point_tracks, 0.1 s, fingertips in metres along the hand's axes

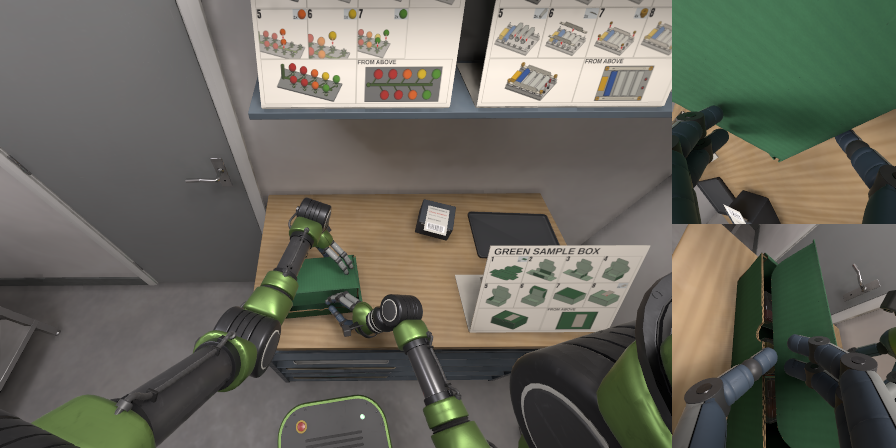R -8 233 871, -73 -16 66, -6 -95 -30, 7, tips 0 -15 146, 12 12 147, -12 7 144. L -2 116 955, 43 71 56, -59 -25 77, 100, tips 0 57 146, 12 -62 146, -12 -59 147. Base. Head -8 55. Camera 1830, 0 -57 -82
0: (365.5, 319.2, 0.792)
1: (332.4, 307.9, 0.875)
2: (331.8, 299.7, 0.867)
3 thumb: (0.000, -0.015, 0.146)
4 index: (0.012, 0.012, 0.147)
5 middle: (-0.012, 0.007, 0.144)
10: (316.9, 233.6, 0.888)
11: (323.9, 253.4, 1.001)
12: (346.2, 266.7, 0.909)
13 thumb: (0.000, 0.057, 0.146)
14 index: (0.012, -0.062, 0.146)
15 middle: (-0.012, -0.059, 0.147)
base: (0.000, 0.000, 0.000)
head: (-0.138, 0.961)

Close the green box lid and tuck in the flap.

0: (365.5, 320.3, 0.793)
1: (332.6, 308.8, 0.877)
2: (332.0, 301.0, 0.869)
3 thumb: (0.000, -0.011, 0.145)
4 index: (0.012, 0.009, 0.146)
5 middle: (-0.012, 0.010, 0.146)
10: (319.3, 236.8, 0.884)
11: (323.9, 254.6, 1.001)
12: (346.0, 270.5, 0.914)
14 index: (0.012, -0.056, 0.147)
